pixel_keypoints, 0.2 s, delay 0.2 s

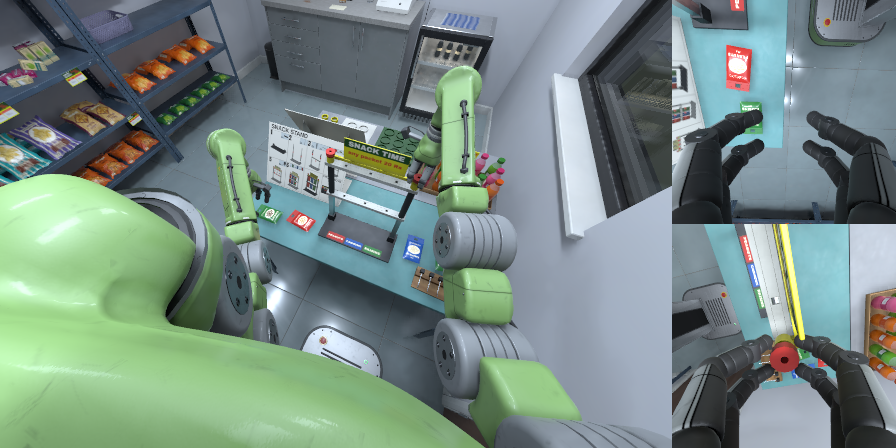R 247 -137 668, 0 51 86, 57 -71 42, 22, tips 18 -19 147, 18 19 147, -18 20 147, -18 -19 147. L -275 -66 779, 0 51 86, -40 79 -47, 45, tips 18 31 146, 18 -30 146, -18 -30 146, -18 30 146. Base. Camera 923, 0 -51 -86

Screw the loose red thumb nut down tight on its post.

R596381501581439498582423503t500499500i500500500m500500500r500500499 L409435500416479503425462497t500500500i500500500m500500500r500499500 B500500500
